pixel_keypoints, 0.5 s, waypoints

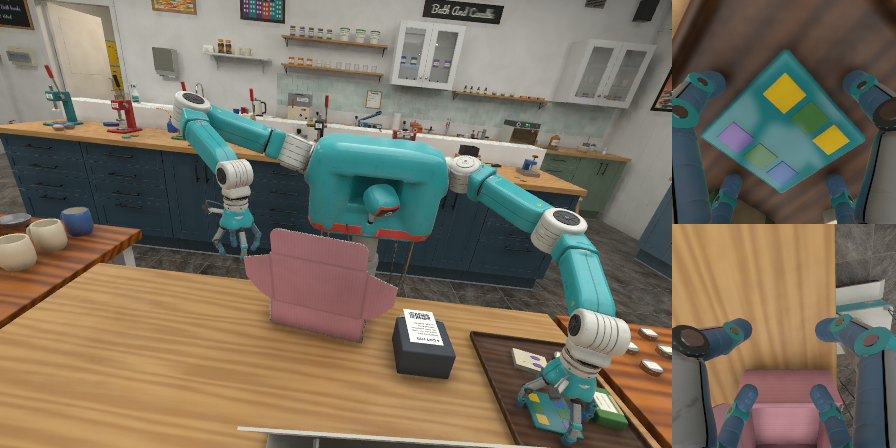R -269 70 829, -9 91 41, 84 -15 52, 66, tips 0 -40 123, 39 0 123, 0 40 123, -40 0 123. L 453 389 632, -9 91 41, -98 -16 13, 110, tips 0 62 123, 62 0 123, 0 -62 123, -62 0 123. Base. Camera 1387, 9 -91 -41

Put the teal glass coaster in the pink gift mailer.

R400477500386541499418532499t500500500i500500500m500499500r501500500 L737714499682764500743784501t500495500i496500500m500504500r504500500 B501500499
